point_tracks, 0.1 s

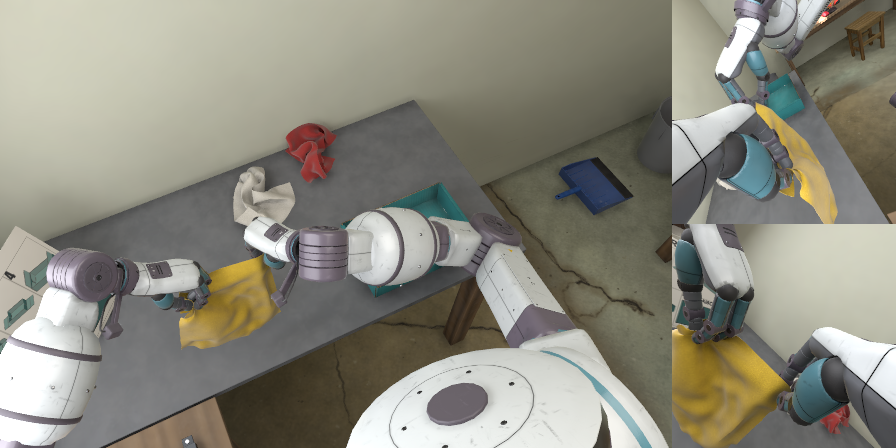R -141 70 1118, -11 39 91, -71 -68 21, 0, tips 21 55 150, 31 69 155, 6 62 151. L -291 158 1088, 3 52 86, -86 46 -24, 0, tips 21 -54 151, 29 -71 154, 6 -68 153. Base. Camera 2007, -4 -52 -85
0: (265.5, 235.6, 1.008)
1: (269.4, 260.6, 1.116)
2: (262.8, 253.9, 1.120)
3: (0.021, 0.055, 0.150)
4: (0.031, 0.069, 0.155)
5: (0.006, 0.062, 0.151)
10: (171.6, 276.3, 0.986)
11: (184.3, 304.9, 1.086)
12: (193.5, 300.0, 1.091)
13: (0.021, -0.054, 0.151)
14: (0.029, -0.071, 0.154)
15: (0.006, -0.068, 0.153)
base: (0.000, 0.000, 0.000)

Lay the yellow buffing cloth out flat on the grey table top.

0: (266.1, 240.9, 1.023)
1: (270.4, 265.5, 1.130)
2: (263.8, 258.9, 1.134)
3: (0.024, 0.072, 0.143)
4: (0.029, 0.052, 0.147)
5: (0.006, 0.061, 0.150)
10: (174.4, 282.5, 1.001)
11: (186.8, 310.3, 1.101)
12: (196.0, 305.3, 1.106)
13: (0.024, -0.071, 0.144)
14: (0.029, -0.057, 0.148)
15: (0.007, -0.064, 0.151)
